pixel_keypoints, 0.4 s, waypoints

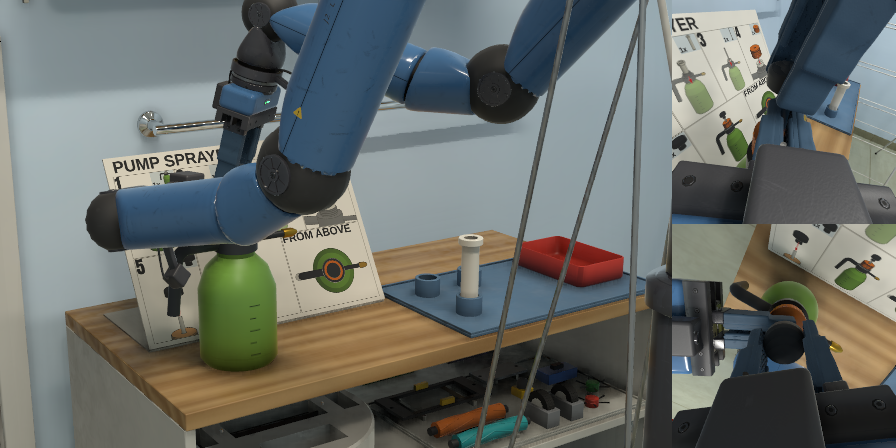R -142 -75 1491, -25 91 34, 34 -24 91, 36. L -143 -35 1500, 56 -14 82, 83 14 -54, 8. Base. Camera 594, -1 -97 -26

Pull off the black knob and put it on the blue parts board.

R416286498393411510400407488 L339476500403463501391460499 B500500500
